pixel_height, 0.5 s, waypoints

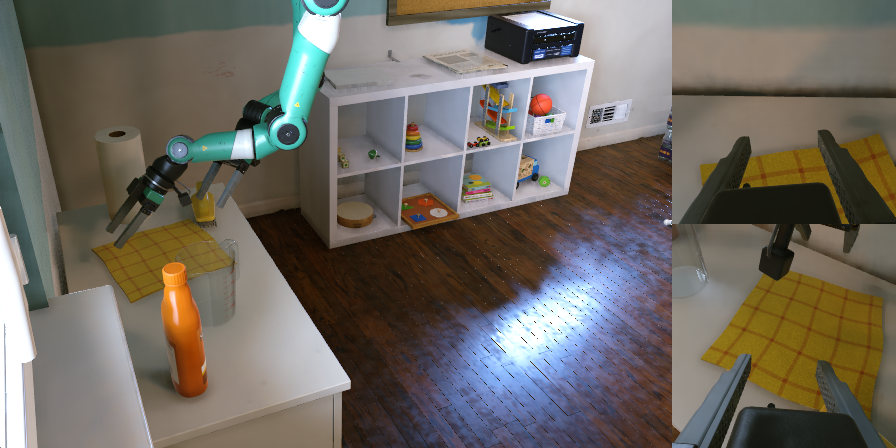R -300 759 1430, -44 66 -61, -80 1 60, 60. L -488 769 1272, -62 71 -34, -50 -2 87, 62. Base. Camera 1343, 0 50 87, 100 0 0

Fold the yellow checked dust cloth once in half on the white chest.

R213204567509498495500 L117235567501499493498 B500500500
